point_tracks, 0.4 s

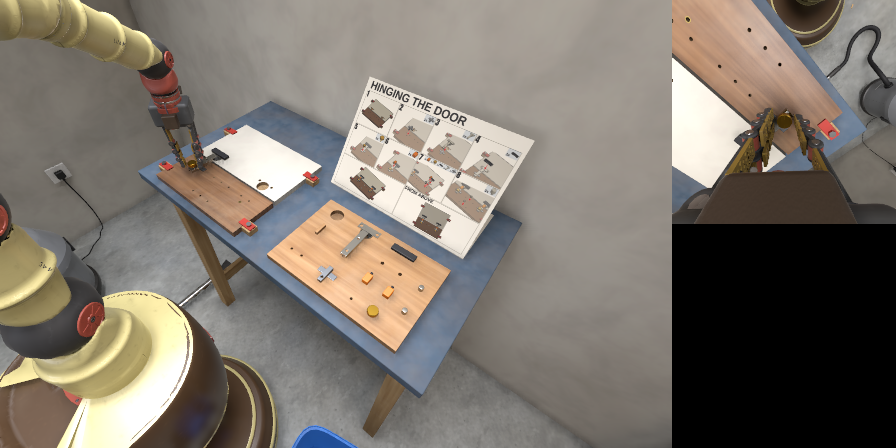R -413 -184 939, -3 65 76, -98 12 -14, 33. Base. Camera 642, 2 -65 -76
0: (175.3, 120.9, 0.848)
1: (199.4, 157.4, 0.942)
2: (179.9, 159.2, 0.935)
base: (0.000, 0.000, 0.000)

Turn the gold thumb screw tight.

0: (175.1, 120.9, 0.847)
1: (196.3, 153.5, 0.954)
2: (182.4, 163.6, 0.923)
